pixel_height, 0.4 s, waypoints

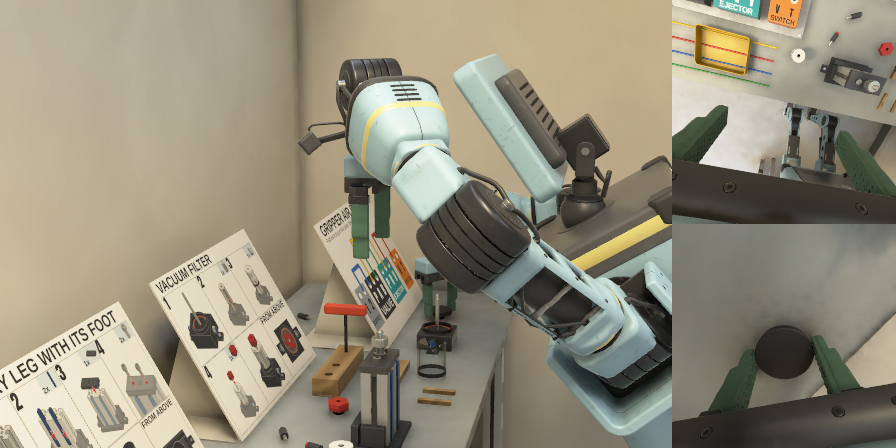R 228 654 2112, 0 100 1, -85 1 -53, 56. L 44 294 1270, 0 100 0, 27 -1 96, 110. Base. Camera 679, 0 21 98, 100 2 0

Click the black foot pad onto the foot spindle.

R439302036500500500488 L371238385
